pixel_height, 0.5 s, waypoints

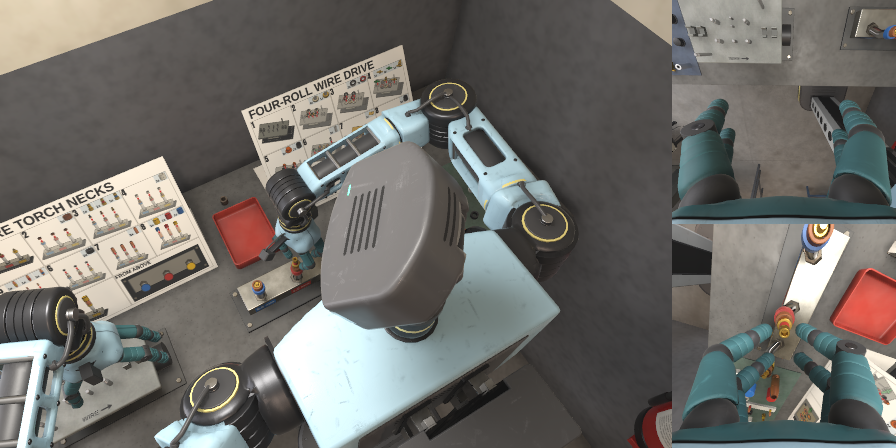R -91 919 464, 0 100 0, -76 0 65, 23, tips 19 -20 131, 19 20 131, -19 19 131, -19 -19 131. L -346 746 187, 0 100 0, 87 0 49, 112, tips 19 66 131, 19 -66 131, -19 -66 131, -19 66 131. Base. Camera 1079, -2 86 50, 100 2 0

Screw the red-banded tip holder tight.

R295250159500416500501t500500500i500500500m500499500r500500500 L115367333500500500500 B500500500
